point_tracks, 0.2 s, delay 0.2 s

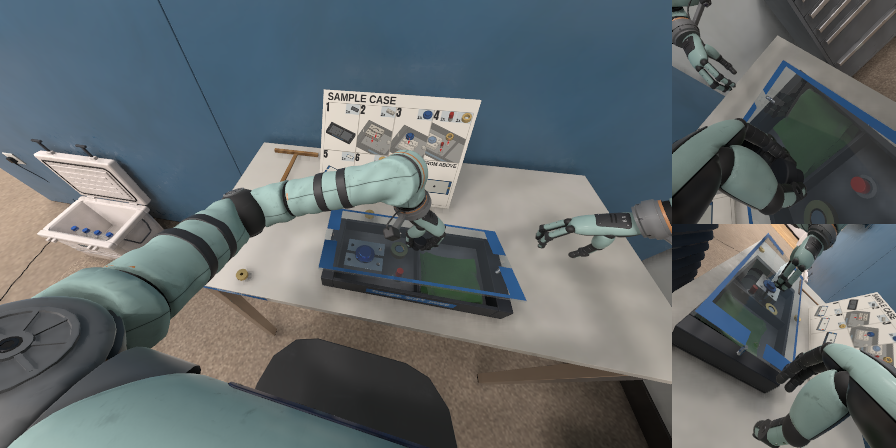R 468 51 470, 2 59 81, -87 -39 30, 43, tips 13 12 105, 18 67 105, 3 67 105. L 182 46 502, -8 56 82, -99 -13 -1, 15, tips 13 -25 104, 17 -53 105, 4 -53 105. Base. Head 14 49. Camera 1400, -2 -59 -80
0: (614.2, 211.0, 0.373)
1: (575.7, 253.5, 0.461)
2: (540.5, 240.9, 0.480)
3: (0.013, 0.012, 0.105)
4: (0.018, 0.067, 0.105)
5: (0.003, 0.067, 0.105)
10: (441.5, 211.3, 0.403)
11: (408.6, 242.7, 0.502)
12: (423.9, 244.6, 0.502)
13: (0.013, -0.025, 0.104)
14: (0.017, -0.053, 0.105)
15: (0.004, -0.053, 0.105)
base: (0.000, 0.000, 0.000)
head: (0.249, 0.849)

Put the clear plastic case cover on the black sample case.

0: (614.2, 211.0, 0.373)
1: (575.8, 253.6, 0.461)
2: (540.4, 240.9, 0.480)
3: (0.012, 0.012, 0.105)
10: (439.6, 214.7, 0.402)
11: (412.2, 243.7, 0.504)
12: (421.2, 244.8, 0.504)
13: (0.015, -0.042, 0.099)
14: (0.017, -0.040, 0.101)
15: (0.004, -0.048, 0.103)
